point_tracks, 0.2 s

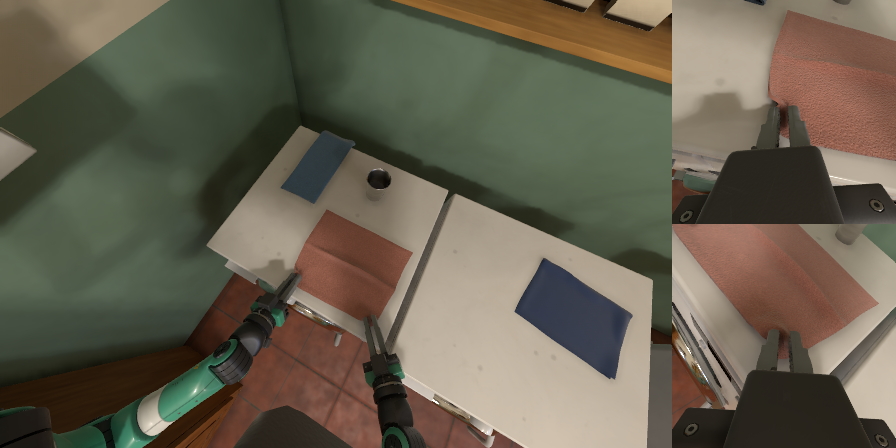R 91 259 595, -12 -58 80, 92 -37 -13, 11. L -117 154 637, 36 -48 80, 93 16 -33, 9. Base. Camera 669, 0 -36 -93
0: (382.8, 370.8, 0.499)
1: (364.0, 322.3, 0.597)
2: (374.9, 318.7, 0.593)
10: (268.5, 310.6, 0.541)
11: (298.2, 278.5, 0.633)
12: (289.3, 276.1, 0.642)
base: (0.000, 0.000, 0.000)

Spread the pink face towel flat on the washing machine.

0: (382.8, 370.8, 0.499)
1: (361.4, 323.2, 0.598)
2: (377.5, 317.8, 0.592)
10: (268.5, 310.6, 0.542)
11: (300.8, 279.3, 0.631)
12: (286.8, 275.5, 0.646)
